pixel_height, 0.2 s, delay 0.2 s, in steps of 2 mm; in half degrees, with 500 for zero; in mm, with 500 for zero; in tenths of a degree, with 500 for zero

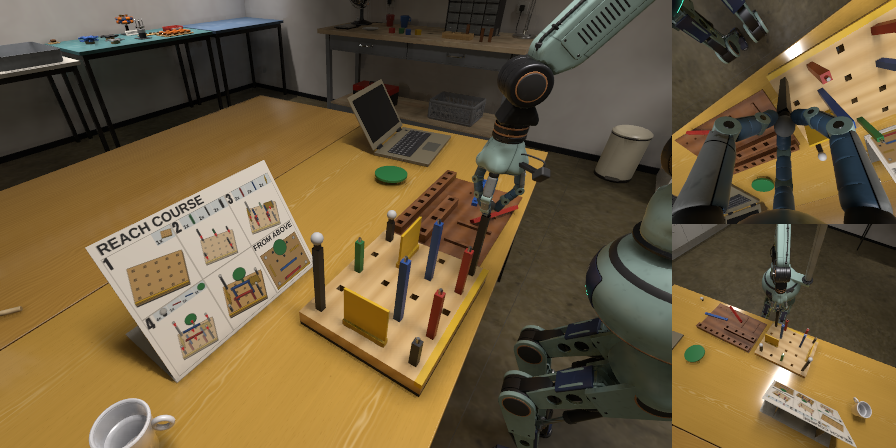R 320 417 652, 0 100 1, -99 0 11, 18, tips 0 -16 146, 15 8 146, -15 8 146. Base. Camera 1373, -1 58 81, 100 1 0

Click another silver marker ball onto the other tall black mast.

R487207474500500500484t500511495i486492492m514492492 B500500500
